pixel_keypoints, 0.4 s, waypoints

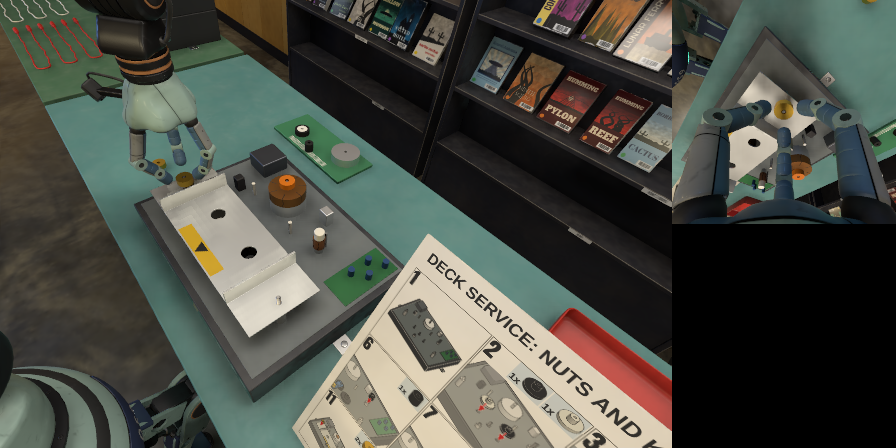R -240 -87 553, -7 66 75, 63 -55 54, 35, tips 0 -25 146, 22 13 147, -22 13 147. Base. Camera 1295, 6 -66 -75

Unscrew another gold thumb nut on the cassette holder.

R326322526332438520364412523t500500500i501500500m499500500
